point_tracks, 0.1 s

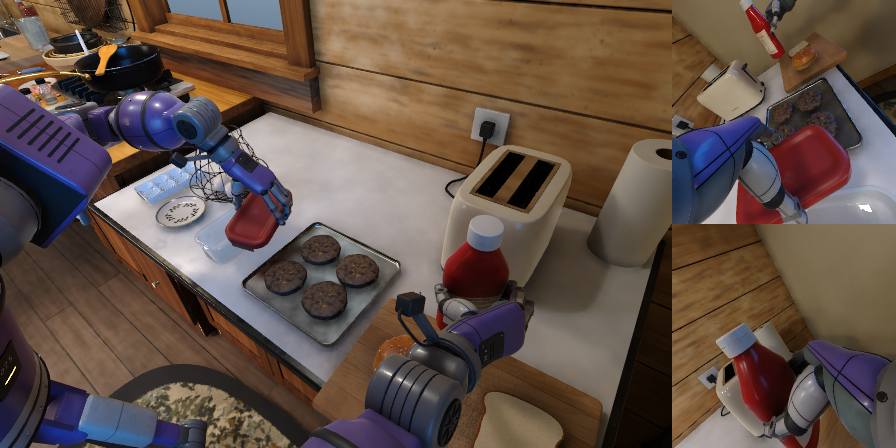R 187 90 522, 7 -27 96, 99 -5 -9, 69, tips 15 6 125, 20 90 125, 4 90 126, -13 86 122. L -165 -25 823, 1 69 72, -94 -24 25, 94, tips 14 7 124, 22 -103 125, 4 -101 125, -12 -101 121. Camera 613, -7 -75 -65
0: (502.9, 338.0, 0.407)
1: (438.6, 289.8, 0.526)
2: (505.7, 287.4, 0.518)
3: (0.015, 0.006, 0.125)
4: (0.020, 0.090, 0.125)
5: (0.004, 0.090, 0.126)
6: (-0.013, 0.086, 0.122)
10: (248.6, 166.9, 0.736)
11: (235.4, 205.1, 0.837)
12: (282.2, 217.6, 0.809)
13: (0.014, 0.007, 0.124)
14: (0.022, -0.103, 0.125)
15: (0.004, -0.101, 0.125)
16: (-0.012, -0.101, 0.121)

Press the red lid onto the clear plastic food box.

0: (502.7, 337.8, 0.406)
1: (443.9, 289.2, 0.524)
2: (500.0, 287.3, 0.518)
3: (0.019, 0.053, 0.114)
4: (0.020, 0.061, 0.122)
5: (0.005, 0.075, 0.124)
6: (-0.012, 0.080, 0.122)
10: (236.4, 170.5, 0.730)
11: (229.7, 206.2, 0.835)
12: (266.3, 222.0, 0.802)
13: (0.016, -0.043, 0.122)
14: (0.021, -0.076, 0.129)
15: (0.004, -0.084, 0.124)
16: (-0.012, -0.092, 0.123)
